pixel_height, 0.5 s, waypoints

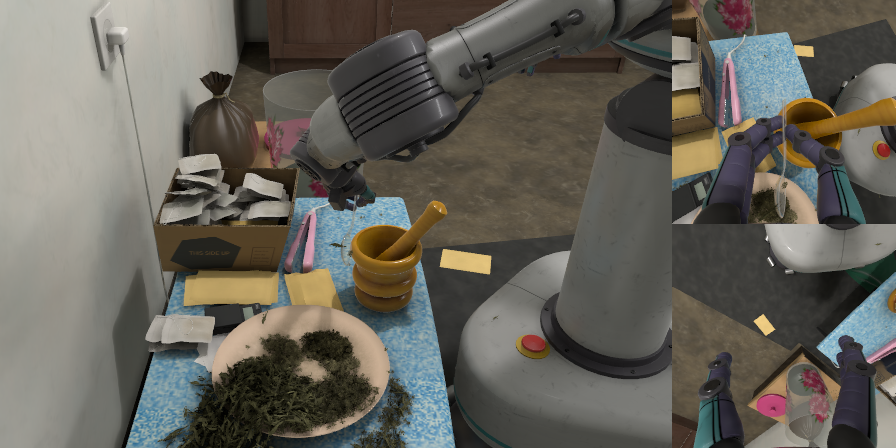R 332 360 997, 0 100 0, -69 0 -72, 83, tips 0 -50 96, 8 49 97, -8 49 97. L 29 475 754, 23 78 58, 95 -5 -30, 0, tips 0 6 96, 8 -4 97, -8 -3 97. Camera 643, 0 56 83, 100 0 0

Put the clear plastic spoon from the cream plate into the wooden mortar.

R541060283 L385185162515518503500t500493497i500506497m500506497
